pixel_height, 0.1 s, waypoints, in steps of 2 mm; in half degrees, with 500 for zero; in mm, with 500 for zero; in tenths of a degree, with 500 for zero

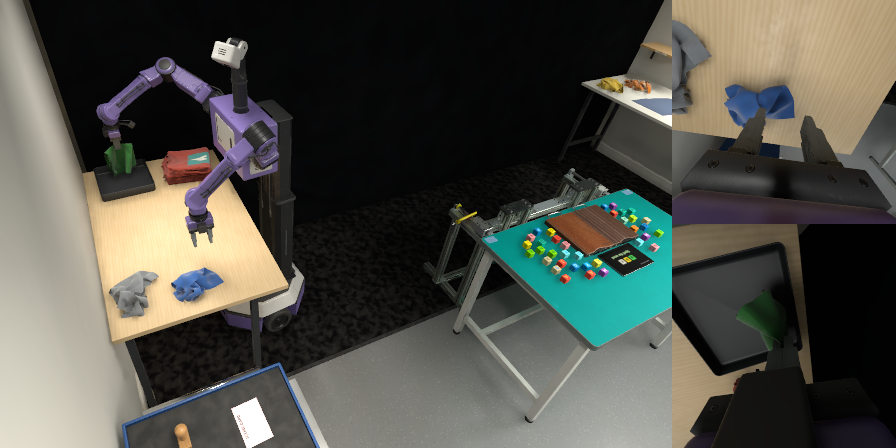R -983 1243 1930, -9 98 17, -45 -19 87, 3. L -424 1239 1290, 0 100 0, 89 0 46, 50. Base. Camera 2219, 5 65 76, 100 -8 0

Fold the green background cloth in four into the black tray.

R116145488479500489499 L201240490501500499500 B500500500
